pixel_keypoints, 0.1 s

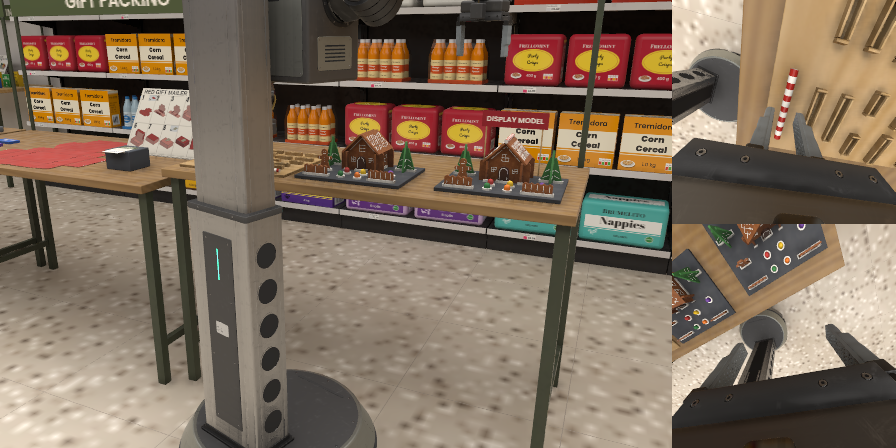R 366 -433 1476, 0 95 31, 76 20 -62, 110. L -240 -219 1926, 0 95 31, 43 -28 86, 28. Base. Camera 1285, 0 -95 -31

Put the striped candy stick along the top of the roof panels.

R647166500 L425346500430398500423402500 B500500500
